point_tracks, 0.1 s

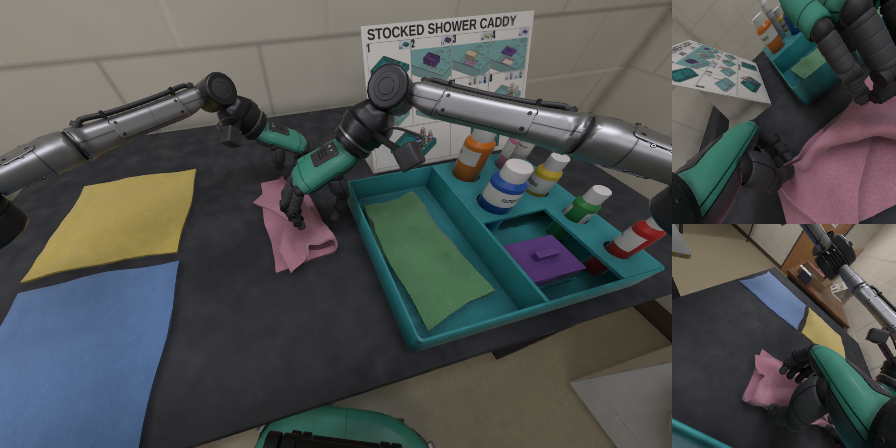R -31 -11 427, -4 65 76, -97 17 -20, 46, tips 15 16 124, 21 78 125, 4 78 125, -13 78 122, -28 80 109. L -91 -104 560, 3 64 77, -97 21 -14, 3, tips 16 -39 124, 22 -57 125, 4 -57 126, -12 -51 122, -28 -53 109. Base. Head 6 37. Camera 388, -2 -64 -77
0: (315.4, 158.6, 0.336)
1: (335.3, 213.9, 0.433)
2: (298.3, 220.2, 0.420)
3: (0.015, 0.016, 0.124)
4: (0.021, 0.078, 0.125)
5: (0.004, 0.078, 0.125)
6: (-0.013, 0.078, 0.122)
7: (-0.028, 0.080, 0.109)
10: (285.6, 129.1, 0.468)
11: (290.4, 178.9, 0.558)
12: (300.4, 177.0, 0.562)
13: (0.016, -0.039, 0.124)
14: (0.022, -0.057, 0.125)
15: (0.004, -0.057, 0.126)
16: (-0.012, -0.051, 0.122)
17: (-0.028, -0.053, 0.109)
base: (0.000, 0.000, 0.000)
head: (0.100, 0.651)

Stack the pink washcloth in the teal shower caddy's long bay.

0: (321.0, 162.7, 0.345)
1: (339.4, 215.9, 0.443)
2: (303.1, 222.2, 0.430)
7: (-0.028, 0.079, 0.110)
10: (285.6, 129.3, 0.468)
11: (291.1, 178.9, 0.559)
12: (299.7, 177.3, 0.562)
13: (0.017, -0.053, 0.118)
14: (0.020, -0.048, 0.122)
15: (0.004, -0.052, 0.123)
16: (-0.012, -0.050, 0.122)
head: (0.098, 0.651)
